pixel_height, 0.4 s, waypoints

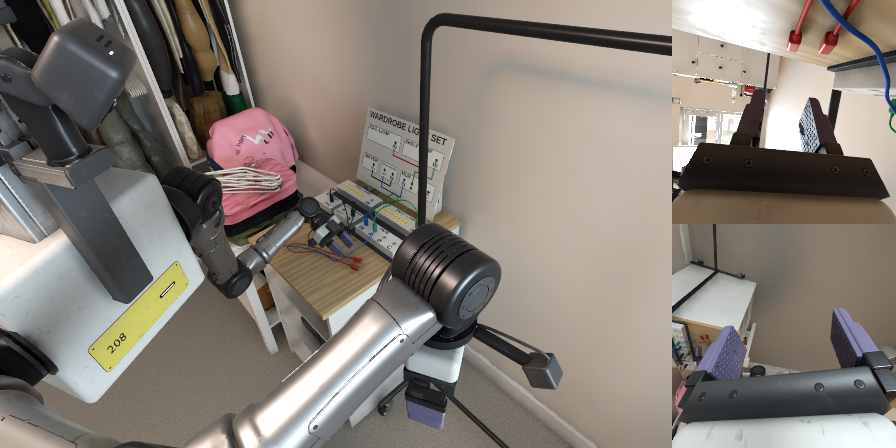R 68 441 245, 0 100 0, -40 0 -92, 94. L -72 851 926, 64 58 -50, 63 -1 78, 40. Base. Camera 937, -7 63 78, 99 12 0

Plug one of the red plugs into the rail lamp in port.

R435372497 L344250072500500500500 B500500500
